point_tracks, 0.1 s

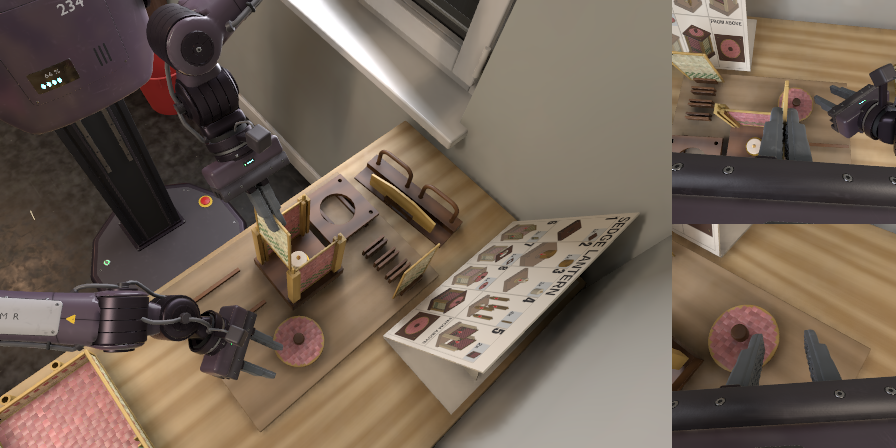R -115 241 835, 64 48 60, -21 86 -46, 39. L -93 -4 717, 37 81 45, -76 55 -35, 3. Base. Camera 943, 7 -46 -89
0: (216.7, 336.1, 0.763)
1: (274.6, 342.4, 0.848)
2: (265.5, 375.4, 0.821)
10: (237.3, 151.2, 0.663)
11: (268.1, 224.3, 0.714)
12: (280.0, 216.2, 0.721)
base: (0.000, 0.000, 0.000)

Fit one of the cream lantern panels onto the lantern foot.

0: (216.7, 336.1, 0.763)
1: (274.7, 342.4, 0.848)
2: (265.6, 375.4, 0.821)
10: (238.3, 153.6, 0.669)
11: (269.4, 225.5, 0.719)
12: (279.9, 218.4, 0.726)
